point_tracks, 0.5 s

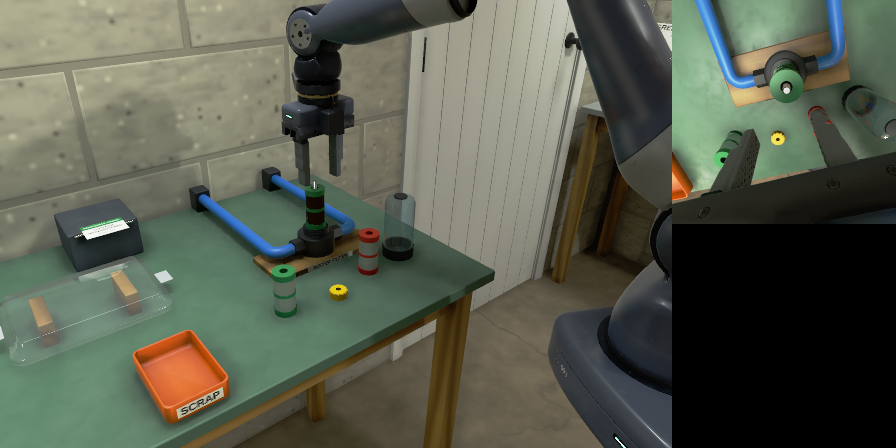R -27 -85 868, 1 88 47, 77 -30 56, 54. Base. Camera 1305, -1 -89 -47
0: (317.2, 100.0, 0.812)
1: (301.0, 177.6, 0.847)
2: (336.1, 166.5, 0.889)
base: (0.000, 0.000, 0.000)

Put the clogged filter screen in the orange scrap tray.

0: (312.6, 124.6, 0.864)
1: (297.4, 196.8, 0.899)
2: (330.9, 185.6, 0.940)
